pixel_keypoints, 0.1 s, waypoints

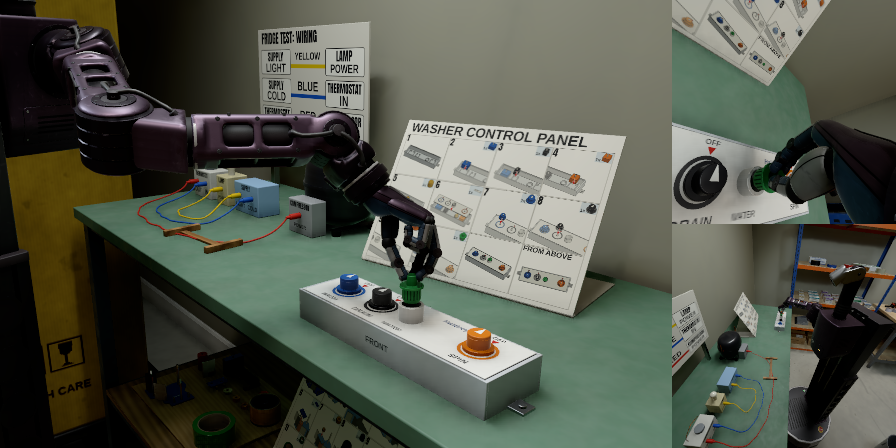R 98 63 787, 5 100 -1, 100 -5 7, 4, tips 13 31 104, 20 44 105, 7 50 106, -9 36 47, -18 35 43. Base. Camera 380, 0 -96 -26

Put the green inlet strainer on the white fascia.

R568441501566577501580575501t499514495i499498499m498487494r501499500l501499501 B500501500
